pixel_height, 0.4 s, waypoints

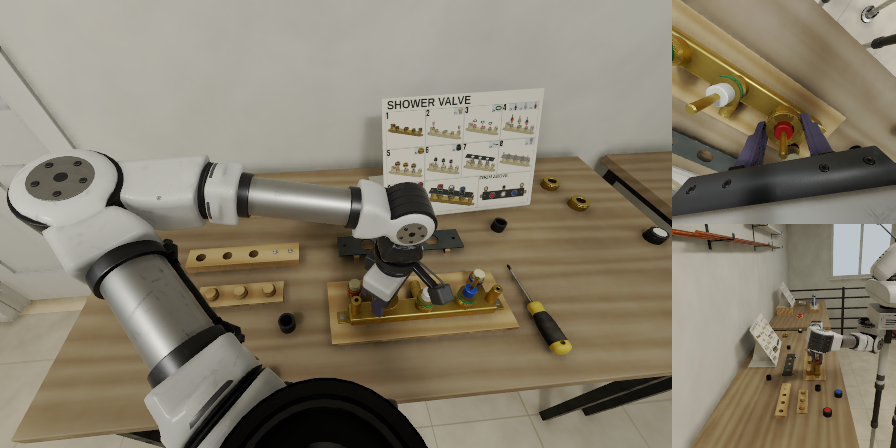R 92 491 267, 0 100 0, -61 0 -79, 46. Base. Head -6 47. Camera 565, 0 73 68, 100 0 0

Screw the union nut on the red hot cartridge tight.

R385298075500575500496 B500500500
